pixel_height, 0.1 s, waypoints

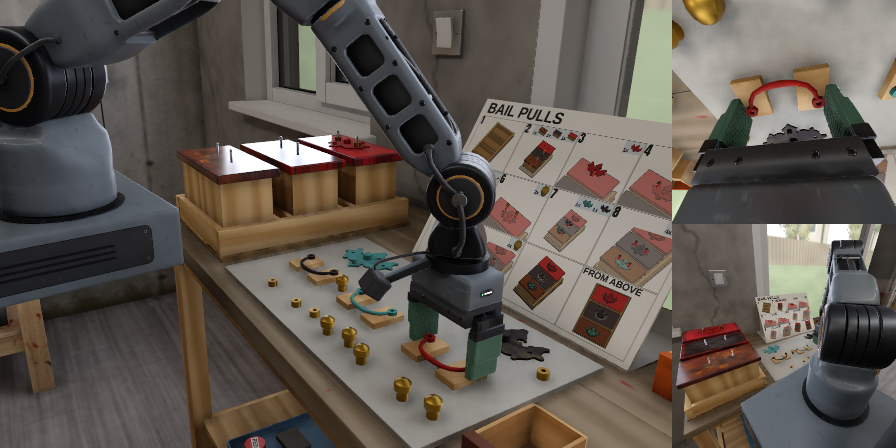R 133 347 588, 0 100 0, -51 0 86, 89. Base. Camera 376, 0 32 95, 100 0 0

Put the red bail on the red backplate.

R449332042500500500490 B500500500
